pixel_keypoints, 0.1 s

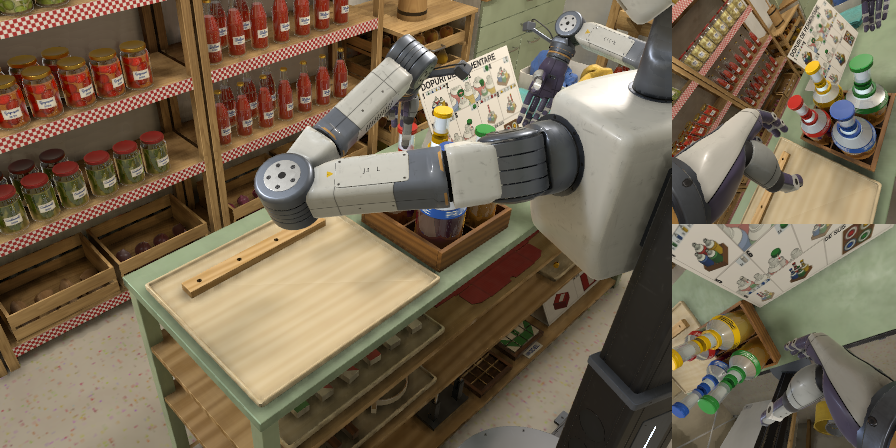R 487 -300 1541, -48 76 -44, -2 50 87, 96, tips 15 -12 123, 21 106 124, 4 106 125, -13 107 122, -28 104 102. L 137 -192 1262, 0 79 61, 7 61 -79, 71, tips 15 -4 124, 24 -89 126, 6 -90 126, -10 -40 66, -21 -39 60. Base. Camera 963, 0 -80 -61

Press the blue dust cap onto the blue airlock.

R705277500697299500684345500 L550289482550386484543355481t500500500i500500500m500499500r500500500l500500500 B500500500
